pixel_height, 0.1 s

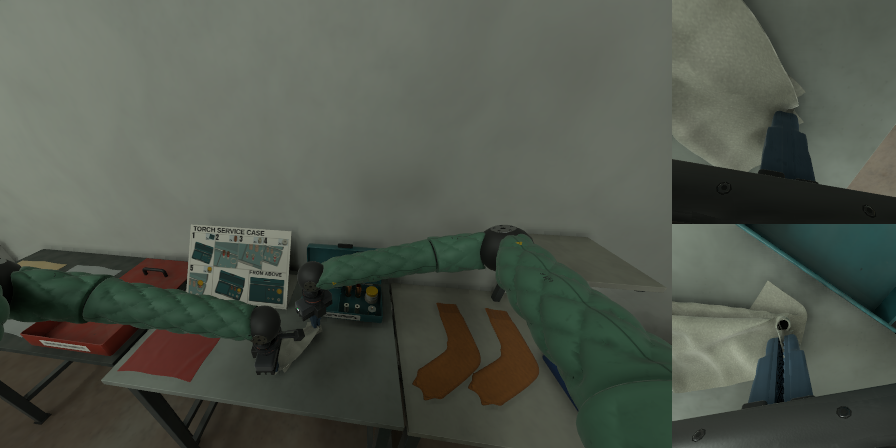R -68 665 496, 0 100 0, 79 0 61, 3. L -182 701 373, 0 100 5, 1 5 -100, 0. Camera 715, 0 49 87, 100 0 0

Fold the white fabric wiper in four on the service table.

R315322051500500500502 L274366015500500500502
